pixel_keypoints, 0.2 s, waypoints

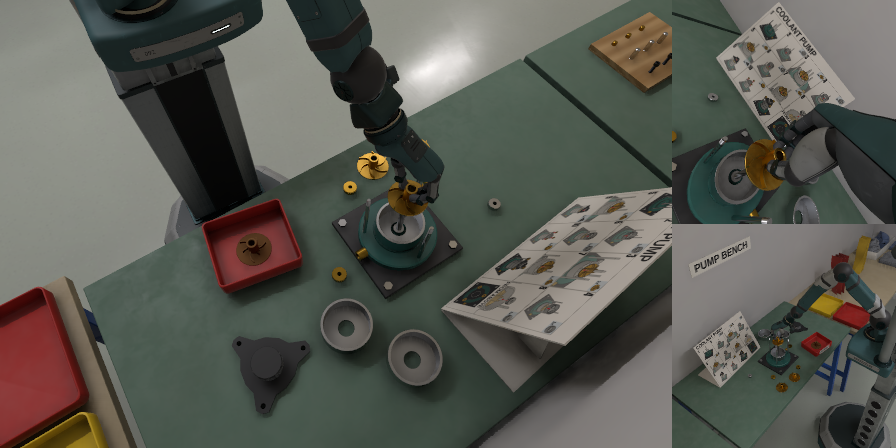R 130 -61 743, -1 45 89, 82 51 -25, 13, tips 16 32 124, 22 61 126, 4 58 124. Base. Camera 837, 0 -45 -89

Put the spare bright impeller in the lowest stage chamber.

R587384505569443503579451507t501519493i498484494m500494497
